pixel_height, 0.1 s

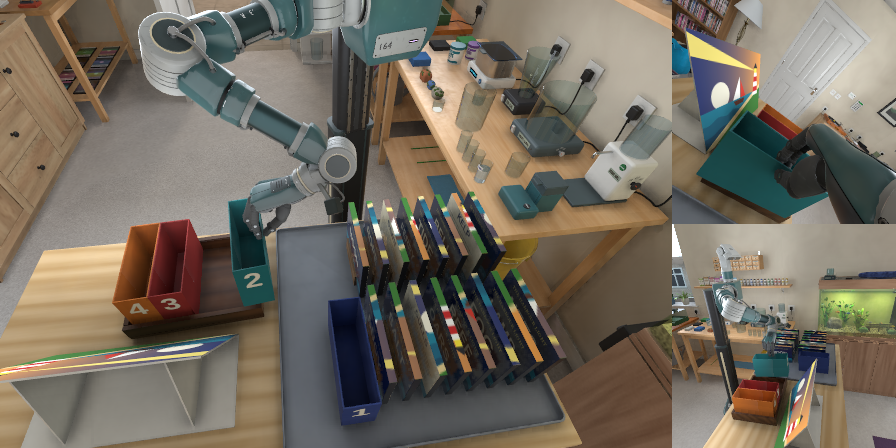R -144 564 465, -31 95 -8, -93 -31 -17, 0, tips 15 40 123, 23 52 125, 6 53 125, -10 42 56, -22 41 51. Base. Camera 757, 1 76 65, 100 -1 0

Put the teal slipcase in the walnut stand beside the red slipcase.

R234229192499501501500t504525489i496486494m498484490r500500500l501499501 B500500500
